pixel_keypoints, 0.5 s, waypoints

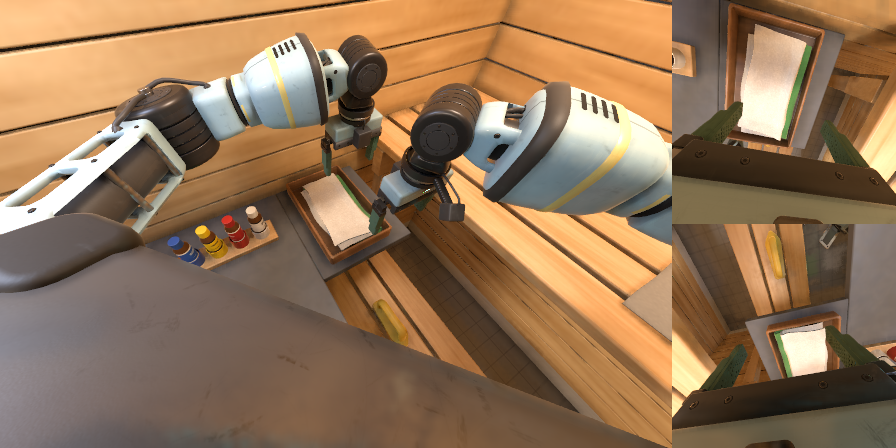R 126 -17 455, -5 51 86, -87 41 -29, 110. L 32 -153 551, -4 51 86, 87 -40 28, 110. Base. Head 20 54. Camera 1337, 0 -58 -81

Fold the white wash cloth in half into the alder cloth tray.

R590424455591470466540509463 L521336465537394472491419469 B500500500
